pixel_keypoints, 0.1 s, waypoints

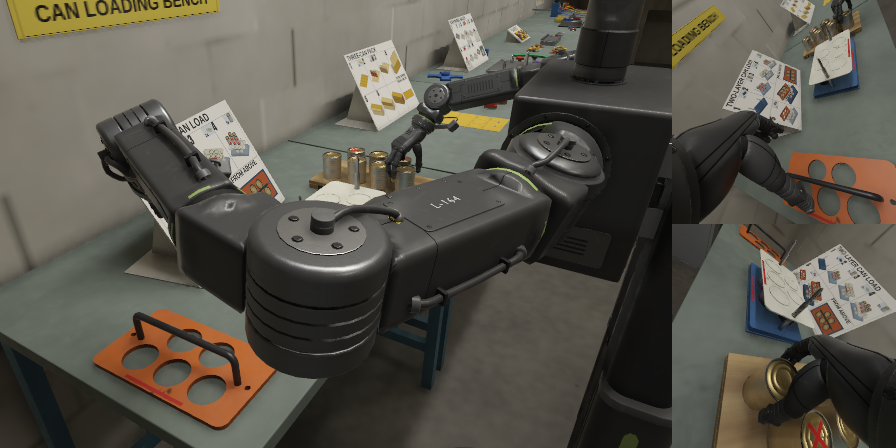R 184 -139 1287, 1 87 49, -90 21 -37, 66, tips 12 0 105, 20 79 105, 6 79 105, -8 34 55, -18 33 50. L -210 18 681, 1 87 49, 21 47 -86, 81, tips 13 10 103, 18 -89 104, 3 -90 105, -11 -90 102, -24 -88 86. Base. Camera 587, -1 -87 -49

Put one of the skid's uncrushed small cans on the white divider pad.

R571355500577417497558424503t500511500i500487500m500486500r500500500l500500500 L336398502348545502352493501 B500500500
